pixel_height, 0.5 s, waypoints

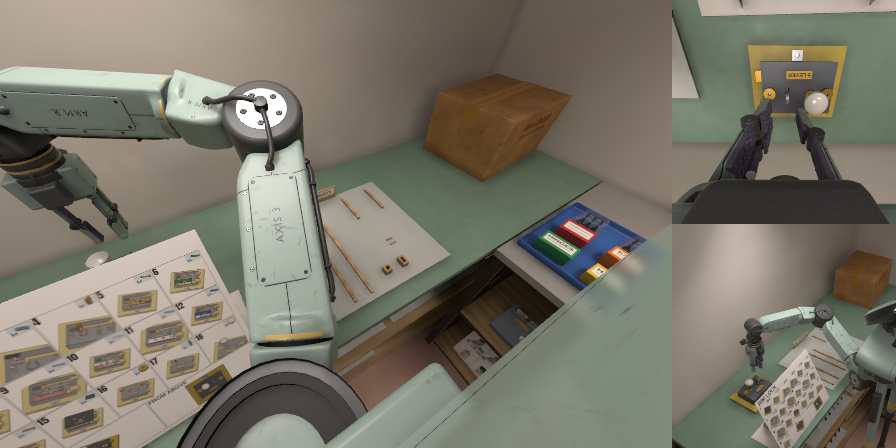R -450 362 311, 0 100 0, -86 0 -51, 31. Base. Head -30 48. Camera 540, 0 74 67, 100 0 0

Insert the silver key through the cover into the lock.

R096214217500500500567 B500500500
